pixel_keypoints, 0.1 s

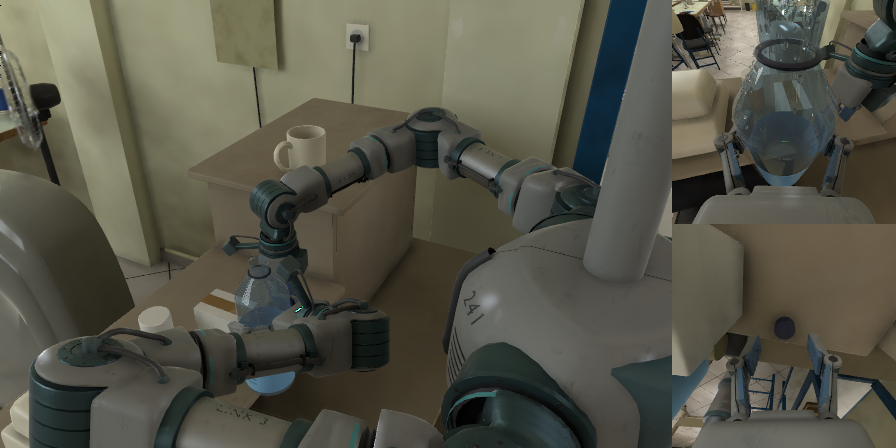R -96 154 1015, 2 86 52, 24 -51 83, 60. L -119 140 837, -70 -1 71, 66 -39 64, 76. Base. Camera 901, -1 -86 -51

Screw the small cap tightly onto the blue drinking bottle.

R444546503 L473652500442614496400656503 B500500500
